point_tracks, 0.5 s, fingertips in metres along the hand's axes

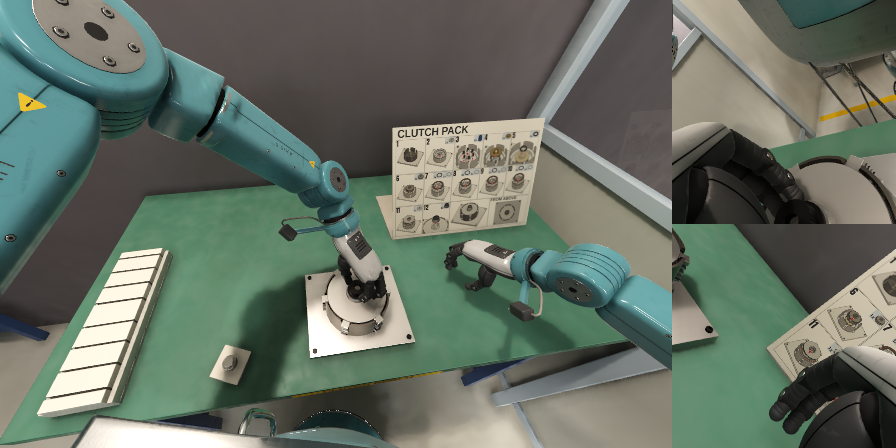R 283 115 544, -5 59 80, -43 -74 52, 40, tips 15 19 124, 23 74 125, 7 74 125. L 44 129 487, 1 68 74, -72 -50 47, 27, tips 15 -24 124, 24 -65 126, 6 -67 125. Base. Camera 546, 0 -68 -74
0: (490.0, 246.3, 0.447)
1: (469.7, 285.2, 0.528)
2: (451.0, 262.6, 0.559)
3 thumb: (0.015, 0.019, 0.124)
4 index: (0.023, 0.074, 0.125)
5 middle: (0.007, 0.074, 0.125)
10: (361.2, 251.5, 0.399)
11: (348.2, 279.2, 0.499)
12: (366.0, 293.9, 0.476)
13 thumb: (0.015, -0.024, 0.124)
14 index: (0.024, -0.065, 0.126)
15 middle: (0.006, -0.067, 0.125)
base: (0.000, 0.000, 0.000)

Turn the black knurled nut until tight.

0: (490.2, 246.5, 0.447)
1: (469.8, 285.4, 0.528)
2: (451.1, 262.8, 0.559)
4 index: (0.023, 0.075, 0.125)
5 middle: (0.007, 0.075, 0.125)
10: (360.7, 251.6, 0.399)
11: (357.4, 279.4, 0.498)
12: (354.3, 293.5, 0.477)
13 thumb: (0.017, -0.041, 0.120)
14 index: (0.023, -0.058, 0.124)
15 middle: (0.006, -0.060, 0.123)
